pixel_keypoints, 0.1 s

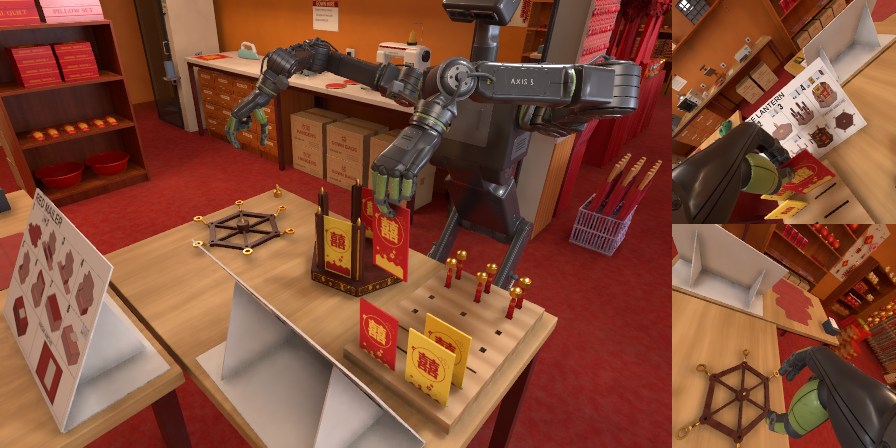R -235 -223 1150, 0 87 49, -96 14 -24, 52, tips 15 13 124, 24 81 126, 6 80 125, -10 40 66, -21 39 59. L 93 -30 722, 0 87 50, 76 -32 56, 0, tips 16 -41 124, 21 -54 126, 4 -55 126, -10 -40 66, -22 -39 60. Base. Camera 626, 0 -87 -50

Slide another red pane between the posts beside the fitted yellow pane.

R409310500t500500500m500500500r500500500l500500500 L540339550541437545532440548t500481492i500511495m500507497r500500499l500500500 B500500500
